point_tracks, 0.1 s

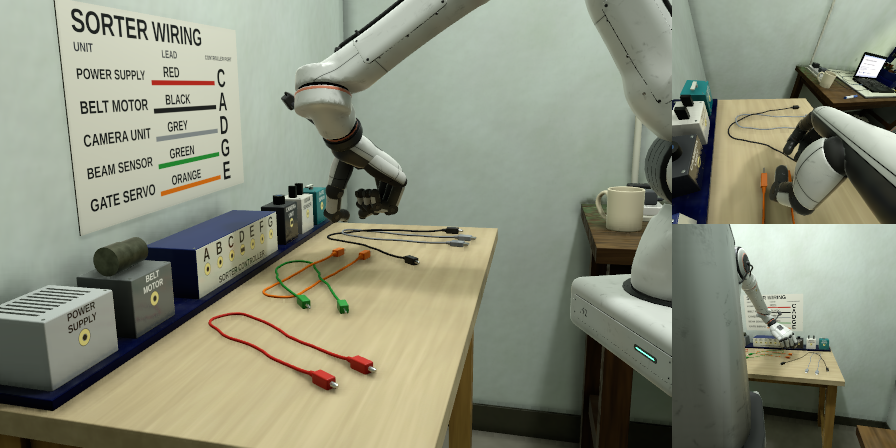R 32 -5 1182, -18 87 46, 81 -13 56, 10, tips 24 44 154, 25 89 156, 9 61 105, -14 57 93, -30 56 85. Base. Camera 303, -3 -98 -20
0: (365.3, 160.9, 1.127)
1: (346.0, 221.3, 1.174)
2: (358.9, 219.2, 1.191)
3: (0.024, 0.044, 0.154)
4: (0.025, 0.089, 0.156)
5: (0.009, 0.061, 0.105)
6: (-0.014, 0.057, 0.093)
7: (-0.030, 0.056, 0.085)
base: (0.000, 0.000, 0.000)

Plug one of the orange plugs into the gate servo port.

0: (349.5, 166.0, 1.113)
1: (337.0, 226.6, 1.167)
2: (352.1, 224.4, 1.178)
